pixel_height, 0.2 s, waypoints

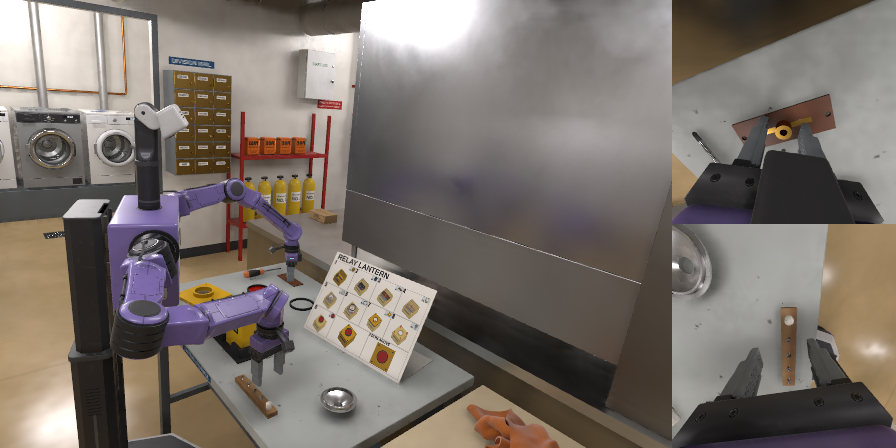R -123 711 995, -1 100 1, -66 0 -75, 63. L -145 791 1829, 0 100 0, 16 0 -99, 44. Base. Camera 809, 2 28 96, 100 -8 0

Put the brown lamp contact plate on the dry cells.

R269386079499499500500 L289275019500499499500 B500500500
